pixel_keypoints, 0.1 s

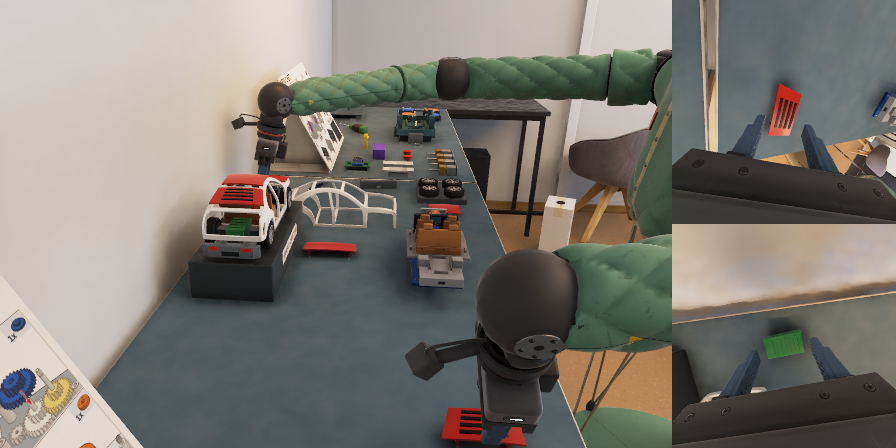R -184 -101 1410, -21 90 37, 1 -38 93, 70. L 169 201 622, 4 65 76, 10 -76 65, 52. Camera 1336, 1 -93 -38

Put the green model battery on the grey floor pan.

R434370500 L672693500649726500655820500
